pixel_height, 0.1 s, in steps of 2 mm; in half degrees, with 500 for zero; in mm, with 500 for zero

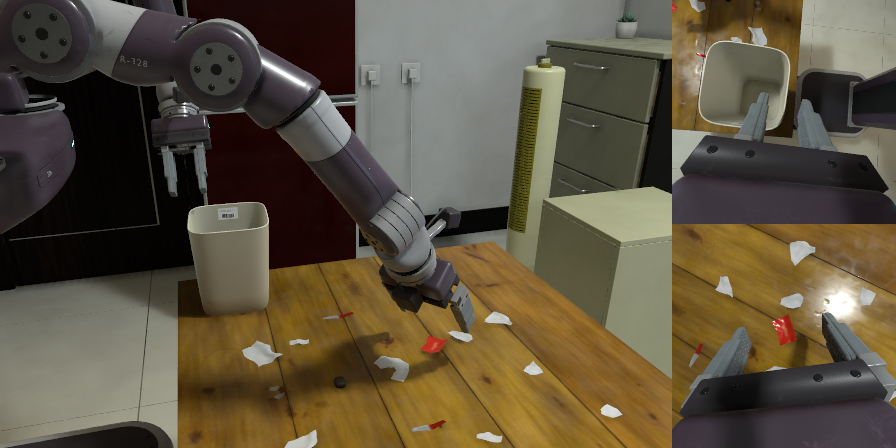R 143 445 748, 35 83 44, 79 -1 -62, 94. L -263 304 939, 15 81 -56, -98 6 -18, 40. Camera 1092, -1 37 93, 100 2 0

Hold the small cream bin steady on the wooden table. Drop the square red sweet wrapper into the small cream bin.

R434309323 L187186394
